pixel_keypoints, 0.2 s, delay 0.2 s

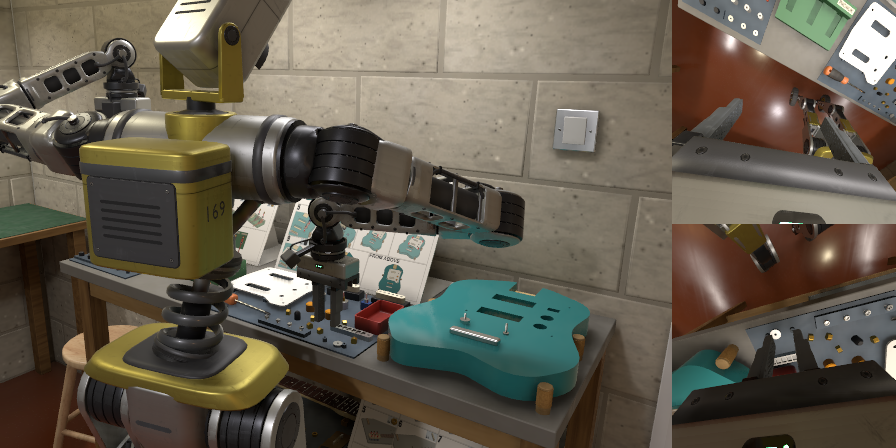R -16 174 1076, -1 97 26, -80 -16 58, 27. L -450 -149 1236, -1 97 26, 93 10 -34, 110. Base. Camera 503, 1 -97 -26

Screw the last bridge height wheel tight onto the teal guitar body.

R496547499499646492491631506 L287311500 B500500500
